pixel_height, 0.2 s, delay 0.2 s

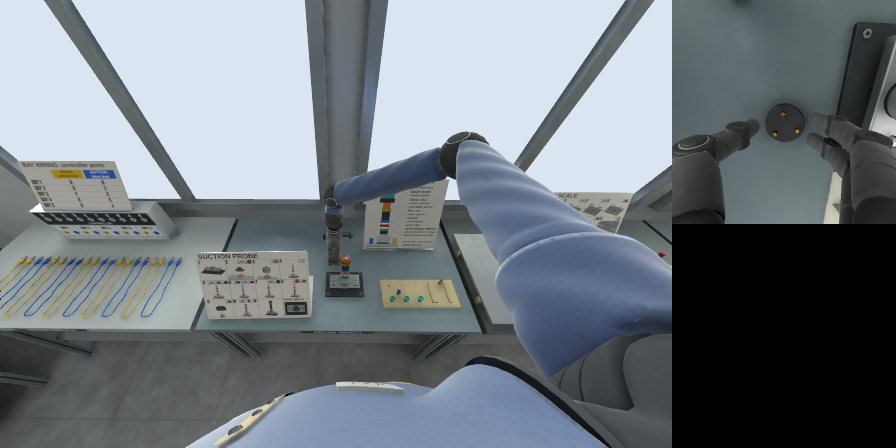R -10 913 615, 0 100 -1, -2 -1 -100, 63, tips 0 -43 176, 15 42 178, -15 42 178. Base. Head -9 48. Camera 953, 0 75 66, 100 0 0

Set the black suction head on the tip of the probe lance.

R333255023500500500484t500509500i500492500m500492500 B500500500
